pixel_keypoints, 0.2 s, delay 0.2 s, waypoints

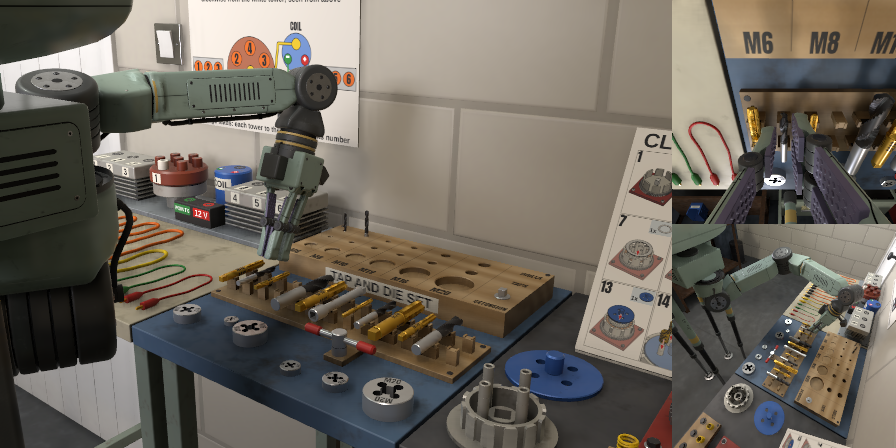R -97 35 1053, -23 97 1, 79 19 -59, 14. Base. Camera 416, 1 -95 -30

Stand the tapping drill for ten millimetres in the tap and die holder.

R453430504428541504444548504 B500500500
